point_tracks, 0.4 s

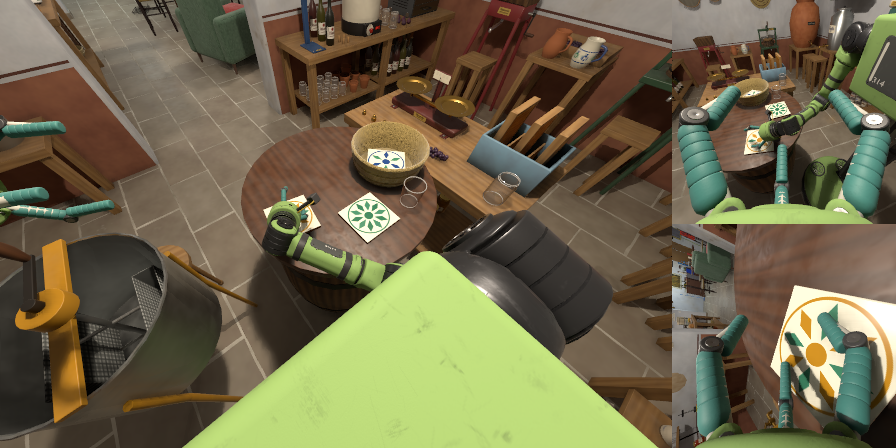R -147 -60 708, -11 -39 91, 90 36 26, 86. L -305 -57 270, 93 -24 28, 36 46 -81, 102. Camera 597, 0 -55 -83
0: (283.7, 218.0, 0.599)
1: (270.8, 196.8, 0.695)
2: (303.4, 209.9, 0.722)
10: (-67.7, 196.6, 0.237)
11: (41.7, 193.6, 0.221)
12: (100.4, 162.0, 0.319)

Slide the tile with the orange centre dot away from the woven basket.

0: (288.1, 243.4, 0.565)
1: (276.8, 217.2, 0.664)
2: (310.0, 232.2, 0.687)
10: (-66.8, 196.0, 0.238)
11: (42.2, 192.9, 0.222)
12: (100.6, 161.7, 0.320)
